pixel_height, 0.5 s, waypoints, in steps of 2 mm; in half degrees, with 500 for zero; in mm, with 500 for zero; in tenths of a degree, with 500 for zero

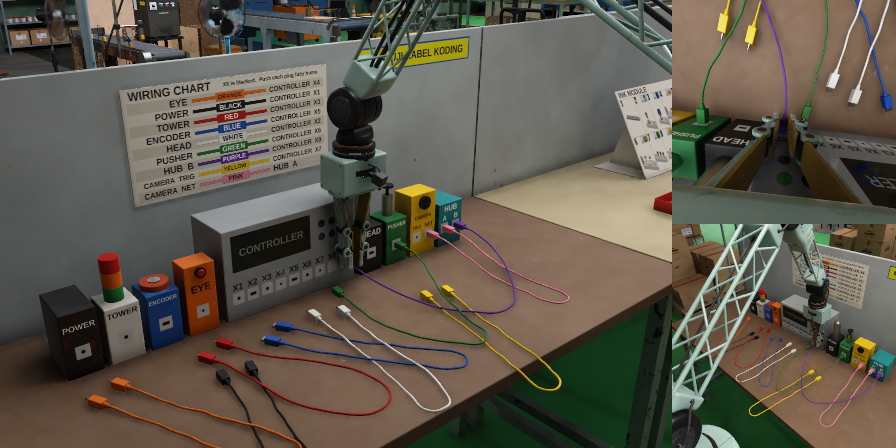R 25 617 1350, -2 100 3, -79 0 -61, 15. Base. Camera 1540, -1 37 93, 100 2 0

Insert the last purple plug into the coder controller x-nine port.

R351256461501500501515 B500500500
